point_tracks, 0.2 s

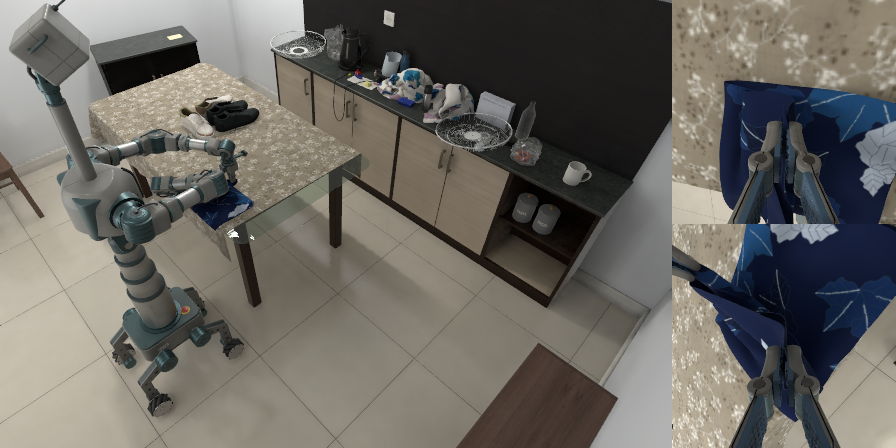R -653 -123 2064, 47 20 86, -13 98 -15, 2. L -512 -222 2159, -8 53 84, 69 64 -34, 2. Base. Camera 2235, 0 -70 -71
0: (176.3, 190.2, 1.961)
1: (196.6, 194.5, 2.066)
2: (195.8, 199.1, 2.063)
10: (228.1, 162.0, 2.058)
11: (232.4, 179.2, 2.155)
12: (229.7, 176.4, 2.162)
base: (0.000, 0.000, 0.000)

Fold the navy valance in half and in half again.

0: (180.7, 196.1, 1.957)
1: (201.0, 200.4, 2.062)
2: (199.7, 204.6, 2.060)
10: (232.7, 169.2, 2.047)
11: (236.3, 184.3, 2.151)
12: (233.7, 181.6, 2.156)
